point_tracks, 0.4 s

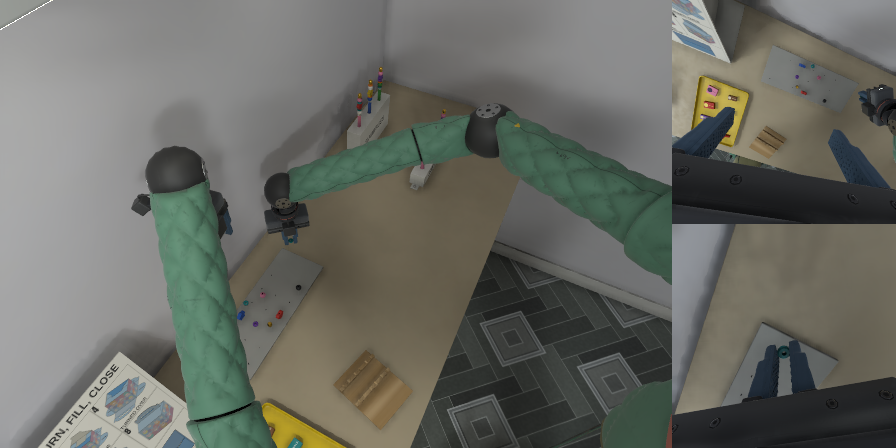R -128 43 1287, 2 60 80, 97 -19 12, 14. L -230 54 845, 2 60 80, 33 -76 56, 110. Base. Camera 1123, -2 -60 -80
0: (285.0, 211.9, 1.190)
1: (283.7, 239.4, 1.285)
2: (295.5, 237.0, 1.289)
10: (192.5, 211.9, 0.749)
11: (226.6, 225.8, 0.881)
12: (192.2, 281.7, 0.808)
base: (0.000, 0.000, 0.000)

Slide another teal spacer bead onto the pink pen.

0: (315.7, 191.2, 1.200)
1: (312.6, 219.6, 1.295)
2: (323.5, 218.6, 1.297)
10: (192.6, 211.9, 0.749)
11: (226.7, 225.7, 0.881)
12: (192.3, 281.7, 0.808)
base: (0.000, 0.000, 0.001)
